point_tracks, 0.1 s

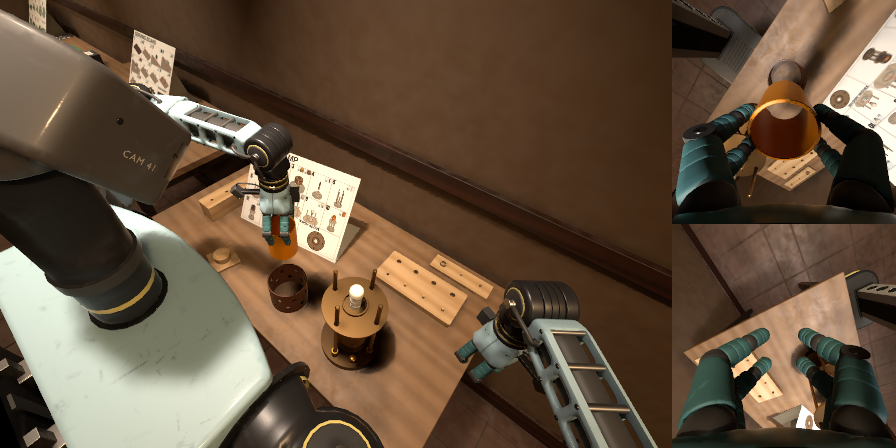R 274 262 583, -2 69 73, -92 27 -29, 29, tips 19 -22 131, 19 23 131, -19 22 131, -19 -22 131. L -128 10 720, -3 68 73, 1 -73 68, 58, tips 19 37 131, 19 -37 131, -19 -35 131, -19 36 131. Base. Camera 857, 2 -69 -72
0: (506.8, 334.7, 0.496)
1: (489.7, 356.5, 0.590)
2: (469.6, 366.9, 0.576)
3: (0.019, -0.022, 0.131)
4: (0.019, 0.023, 0.131)
5: (-0.019, 0.022, 0.131)
6: (-0.019, -0.022, 0.131)
10: (274.3, 188.2, 0.633)
11: (282.4, 215.5, 0.747)
12: (277.9, 240.3, 0.694)
13: (0.019, 0.037, 0.131)
14: (0.019, -0.037, 0.131)
15: (-0.019, -0.035, 0.131)
16: (-0.019, 0.036, 0.131)
base: (0.000, 0.000, 0.000)

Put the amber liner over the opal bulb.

0: (506.9, 334.9, 0.496)
1: (489.8, 356.5, 0.590)
2: (469.6, 366.9, 0.576)
10: (297.1, 189.9, 0.585)
11: (302.1, 221.5, 0.694)
12: (299.5, 243.3, 0.650)
13: (0.019, 0.030, 0.130)
14: (0.019, -0.025, 0.130)
15: (-0.019, -0.028, 0.130)
16: (-0.019, 0.028, 0.130)
